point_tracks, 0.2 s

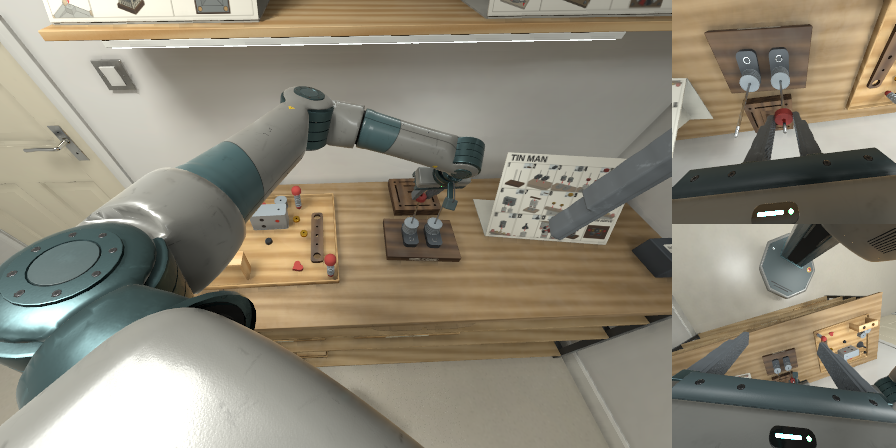R 296 27 264, -17 55 82, -92 -39 7, 128. L 263 -89 809, -3 19 98, -100 4 -4, 33. Base. Head 36 51. Camera 1583, 0 -63 -78
0: (839.4, 161.7, 0.166)
1: (706.2, 280.7, 0.259)
2: (558.9, 221.3, 0.269)
10: (436.5, 180.1, 0.691)
11: (412.2, 194.2, 0.808)
12: (429.2, 193.5, 0.810)
base: (0.000, 0.000, 0.000)
head: (0.634, 0.888)

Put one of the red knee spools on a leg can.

0: (838.7, 161.4, 0.166)
1: (706.1, 280.5, 0.259)
2: (558.7, 221.2, 0.269)
10: (430.8, 195.4, 0.735)
11: (410.0, 206.6, 0.852)
12: (423.4, 206.0, 0.853)
base: (0.000, 0.000, -0.001)
